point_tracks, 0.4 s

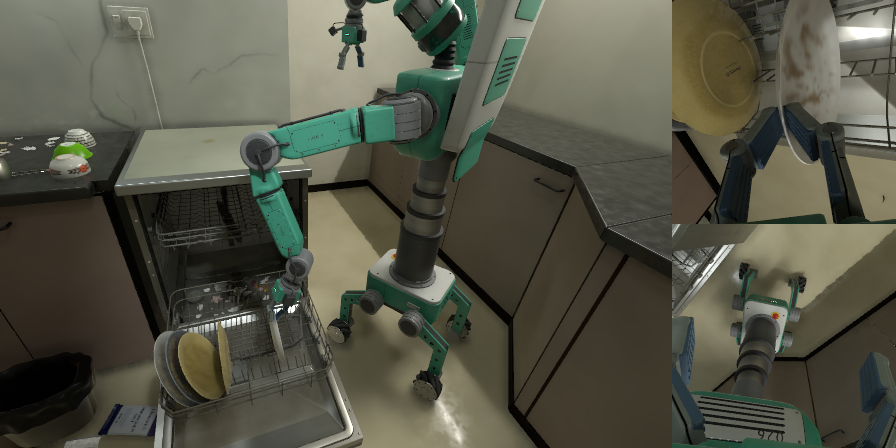R 56 -579 1220, -4 85 52, 59 -40 70, 116. L -197 297 1043, -42 84 35, 84 22 49, 4. Base. Camera 1103, 5 -85 -52
0: (352.4, 30.0, 1.158)
1: (339.5, 68.7, 1.172)
2: (360.0, 66.2, 1.268)
10: (286.9, 287.5, 1.001)
11: (276.5, 316.8, 1.049)
12: (269.5, 316.2, 1.038)
base: (0.000, 0.000, 0.000)

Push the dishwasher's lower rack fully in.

0: (352.4, 30.0, 1.158)
1: (339.5, 68.6, 1.172)
2: (360.0, 66.3, 1.268)
10: (288.2, 295.0, 1.018)
11: (277.5, 323.4, 1.065)
12: (271.7, 323.0, 1.055)
